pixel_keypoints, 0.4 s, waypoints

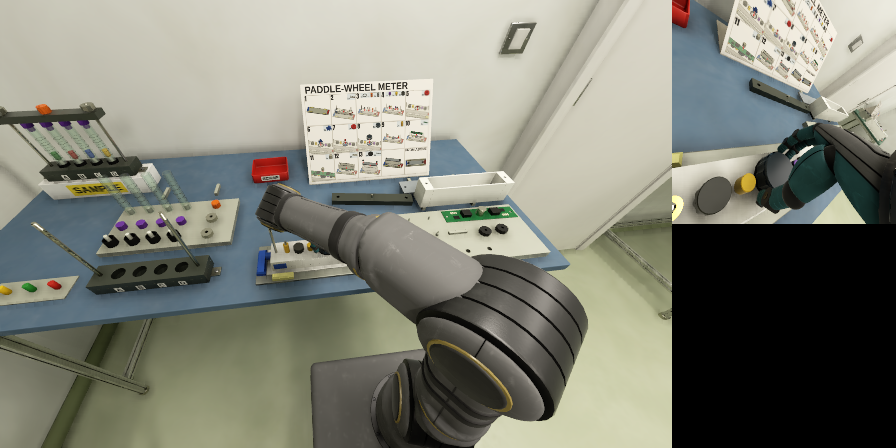R -23 41 593, 0 68 73, 71 -52 48, 50, tips 13 7 105, 20 70 105, 6 70 105. Base. Head -7 47. Camera 530, 0 -68 -73

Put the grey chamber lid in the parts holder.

R488469500477538498501512501t500500500i500500500m500499500 B500500500
